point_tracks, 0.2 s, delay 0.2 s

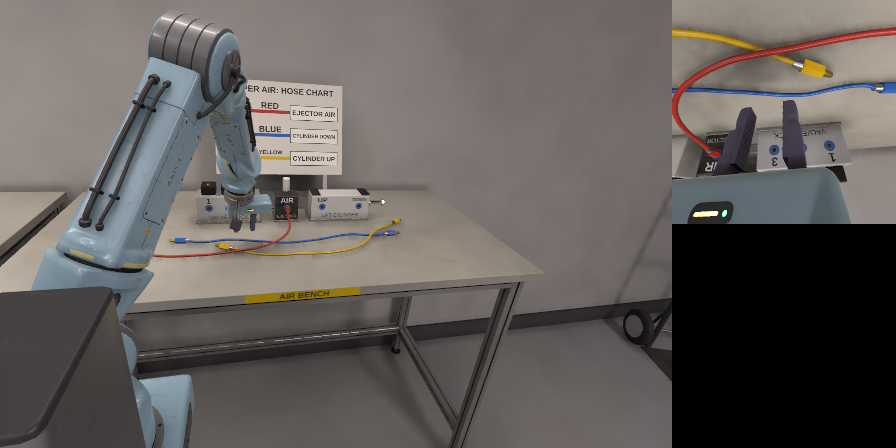R -251 8 918, -18 77 61, -92 9 -38, 30. Base. Camera 472, 8 -91 -42
0: (238.1, 187.3, 0.844)
1: (247.2, 225.1, 0.928)
2: (227.3, 226.8, 0.909)
base: (0.000, 0.000, 0.000)

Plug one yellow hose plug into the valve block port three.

0: (239.1, 188.5, 0.841)
1: (241.1, 225.6, 0.924)
2: (224.1, 230.8, 0.889)
